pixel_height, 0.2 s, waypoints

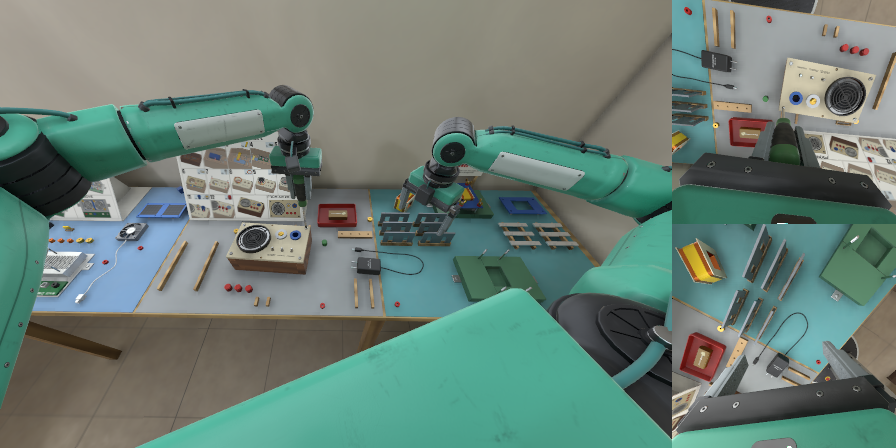R 221 426 397, 0 100 0, 64 0 -77, 110. L -92 389 445, -2 100 -4, -100 -1 8, 29. Base. Head -20 49. Camera 611, 0 75 66, 100 0 0

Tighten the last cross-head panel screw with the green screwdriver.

R420216184 L299190230501508499471 B500500500 E500500
